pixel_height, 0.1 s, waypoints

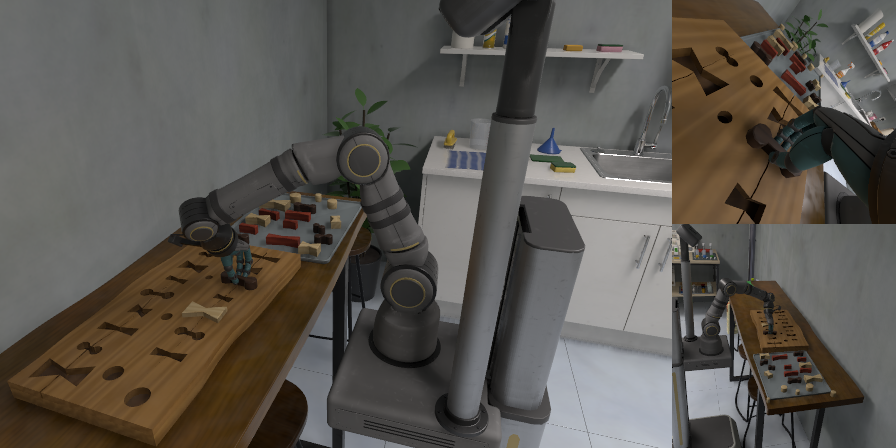R -211 527 827, 1 100 0, 42 -1 91, 8, tips 13 29 104, 20 49 105, 5 49 105. Base. Camera 580, 0 43 90, 100 -1 0

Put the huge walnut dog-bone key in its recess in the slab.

R237277049500500500498t500499500i500500500m500500500 B500500500
